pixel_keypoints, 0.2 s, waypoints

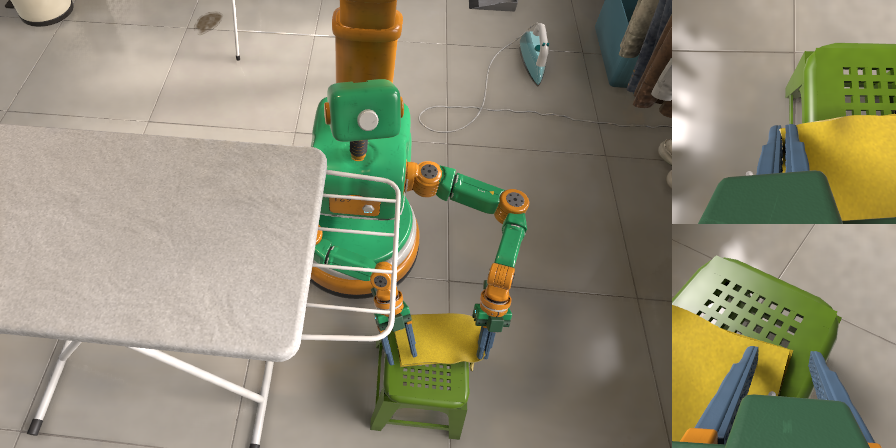R 165 329 1332, 24 91 35, -95 30 -12, 50. L 366 322 1327, -6 89 46, -100 -5 -4, 3. Camera 1574, -1 -55 -84

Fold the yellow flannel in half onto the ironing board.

R555634501 L654633500642691500648691500
